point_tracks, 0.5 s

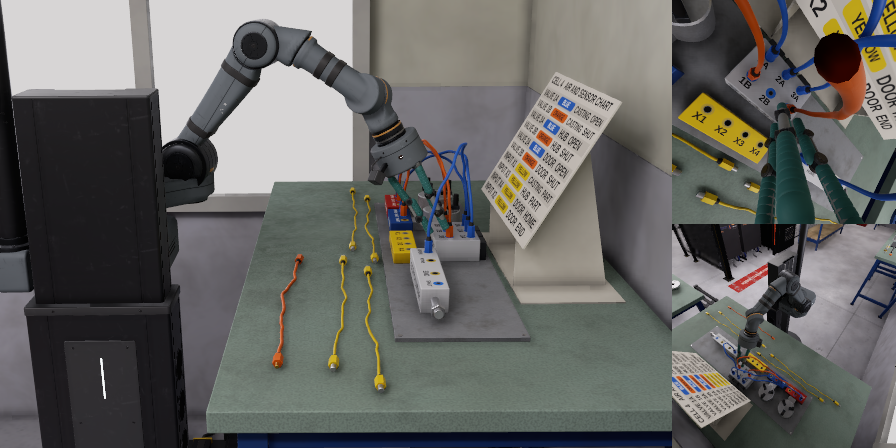R 207 -3 1711, 48 84 25, 88 -46 -15, 29. Base. Camera 1444, -1 -96 -29
0: (409.2, 171.5, 1.680)
1: (425.8, 227.2, 1.714)
2: (447.0, 216.2, 1.707)
base: (0.000, 0.000, 0.000)

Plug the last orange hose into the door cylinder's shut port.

0: (369.5, 148.0, 1.669)
1: (374.8, 209.8, 1.692)
2: (407.3, 196.1, 1.696)
